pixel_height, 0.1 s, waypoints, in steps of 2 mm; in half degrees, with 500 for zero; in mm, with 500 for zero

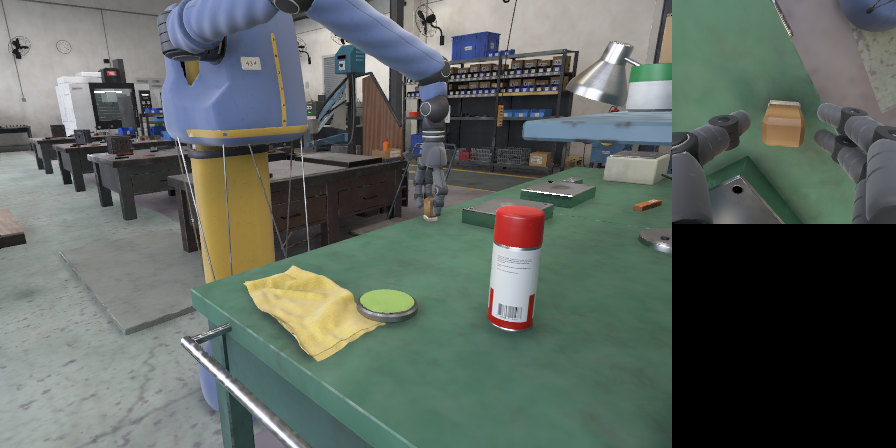R 264 278 1149, 0 100 0, -16 0 99, 69, tips 0 -47 177, 15 45 178, -15 45 178. Camera 1175, -1 28 96, 100 3 0

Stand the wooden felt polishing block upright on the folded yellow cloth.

R430203448500500500474t500514500i500486500m500486500
